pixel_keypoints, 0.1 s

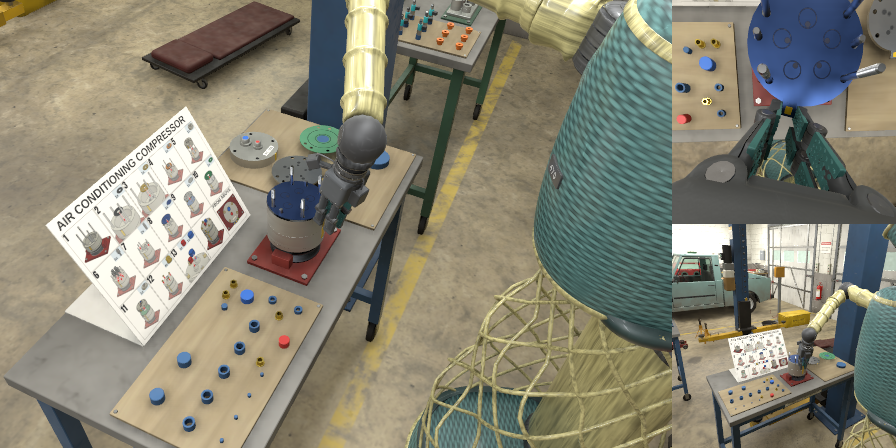R -13 -12 1230, -26 60 75, 65 -47 60, 17. Camera 991, 7 -72 -69

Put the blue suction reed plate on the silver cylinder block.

R508433501485499497500481504
